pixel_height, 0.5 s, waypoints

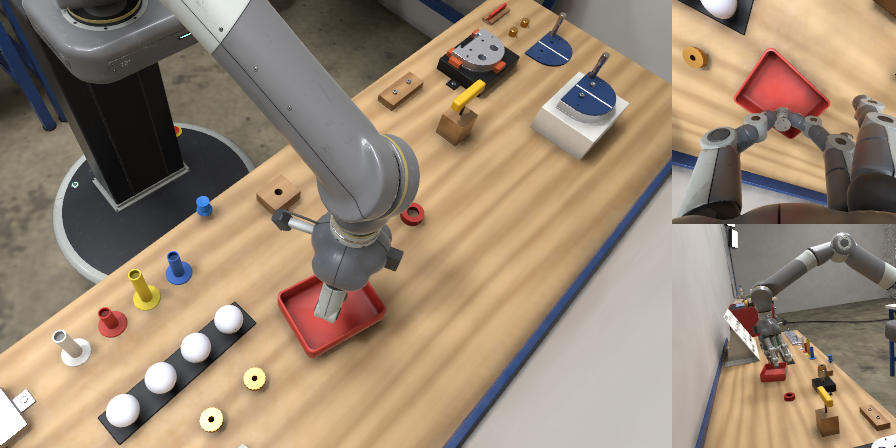R 72 716 319, 0 100 0, 36 0 93, 15, tips 0 -22 175, 30 98 176, 0 16 178, -30 95 177. Camera 809, 8 86 51, 100 -9 0

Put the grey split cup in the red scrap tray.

R337289082499500500486t500511496i500500500m500483493r500500499
